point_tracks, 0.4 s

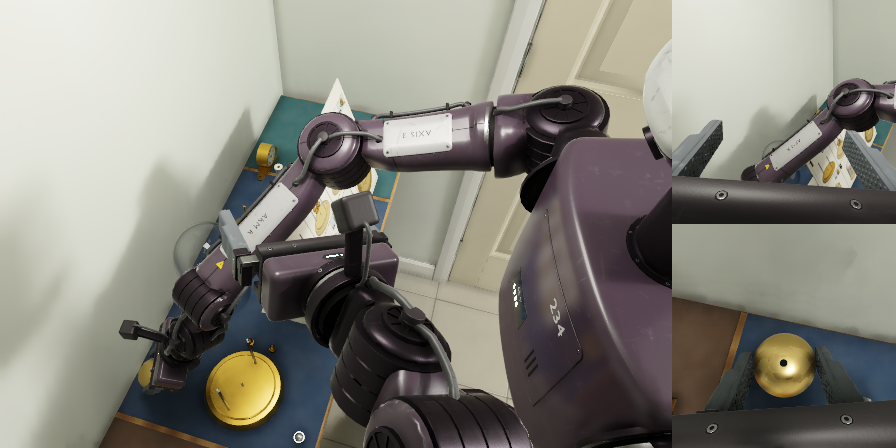R -330 266 961, -56 48 68, -2 -82 57, 56. L -46 -5 520, -40 -49 78, 91 -11 40, 110. Base. Camera 1017, 0 -57 -82
0: (176.1, 348.8, 0.880)
1: (148.9, 391.3, 0.940)
2: (156.2, 350.2, 0.983)
10: (336.4, 289.5, 0.427)
11: (347.6, 211.0, 0.546)
12: (221.4, 224.6, 0.495)
base: (0.000, 0.000, 0.000)

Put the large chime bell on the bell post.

0: (177.1, 312.7, 0.824)
1: (146.9, 358.1, 0.884)
2: (154.1, 319.6, 0.924)
10: (337.4, 288.7, 0.427)
11: (348.3, 210.6, 0.546)
12: (222.2, 224.0, 0.495)
